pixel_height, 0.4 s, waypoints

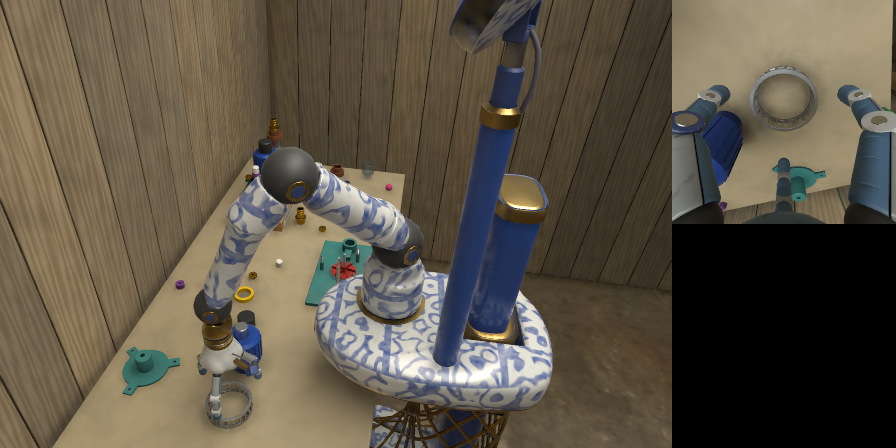R -220 956 719, 0 100 0, -90 1 -44, 131, tips 0 -73 147, 63 36 147, -64 37 147. Base. Camera 1042, 2 57 82, 100 -3 0

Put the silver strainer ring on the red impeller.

R227398035499500501501i500500500m501500500 B500500500
